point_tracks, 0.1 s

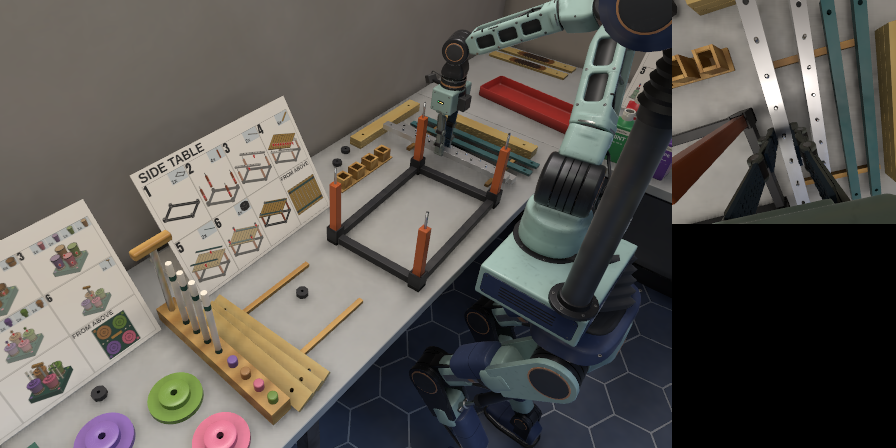R 295 -217 1453, 0 74 67, 66 -50 55, 23. Base. Camera 880, 0 -74 -67
0: (448.2, 105.6, 1.372)
1: (437.6, 147.7, 1.441)
2: (446.3, 141.1, 1.464)
base: (0.000, 0.000, 0.000)

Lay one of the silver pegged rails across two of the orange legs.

0: (451.0, 88.0, 1.339)
1: (442.4, 130.2, 1.413)
2: (446.5, 127.3, 1.425)
